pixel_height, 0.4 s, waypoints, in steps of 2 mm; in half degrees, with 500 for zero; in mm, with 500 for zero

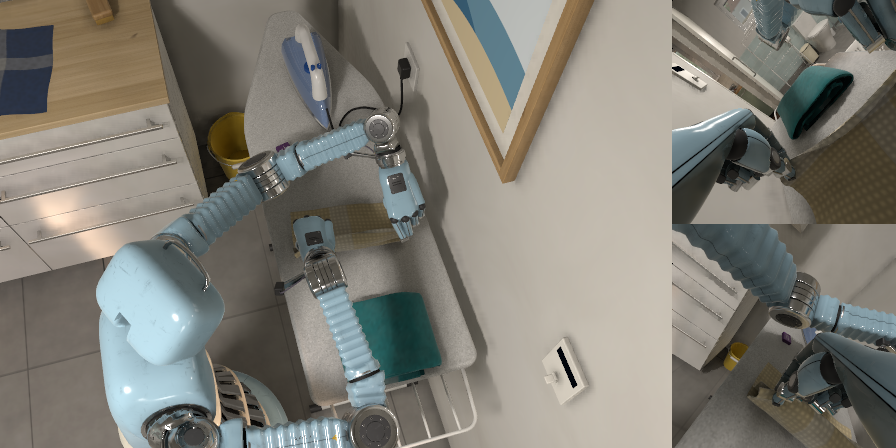R -80 1368 645, 0 100 0, -21 0 98, 0, tips 17 79 126, 19 93 127, 6 68 80, -10 65 58, -22 62 51. L 135 1366 687, 16 99 6, -22 -3 98, 0, tips 18 -81 126, 18 -96 127, 7 -71 80, -10 -64 58, -22 -62 51. Camera 2337, -1 89 45, 100 1 0

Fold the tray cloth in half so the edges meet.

R298214515501498499500t501520491i504480492m500500496r500500500l501499500 L395196516504498478500t500485493i504521492m500501496r499500500l501500500
